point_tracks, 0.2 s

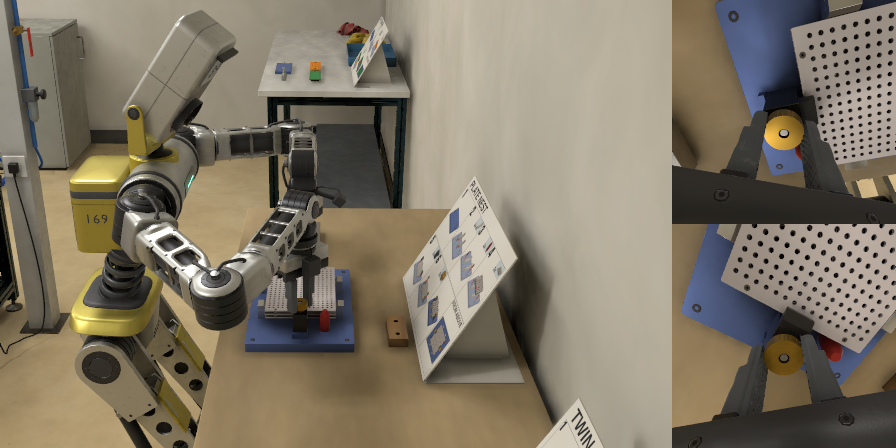R -72 158 1583, -2 91 40, 73 -26 63, 30. L -76 59 1806, -2 92 40, -42 36 -83, 30. Base. Camera 869, 1 -92 -40
0: (298.8, 247.9, 1.535)
1: (289.3, 305.9, 1.567)
2: (308.4, 297.7, 1.599)
10: (301.8, 200.3, 1.758)
11: (296.7, 253.1, 1.785)
12: (306.7, 244.6, 1.827)
base: (0.000, 0.000, 0.000)

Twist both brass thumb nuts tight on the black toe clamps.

0: (299.3, 248.0, 1.534)
1: (294.2, 302.7, 1.579)
2: (304.2, 301.4, 1.585)
10: (301.8, 200.1, 1.759)
11: (297.9, 249.9, 1.800)
12: (305.2, 247.6, 1.812)
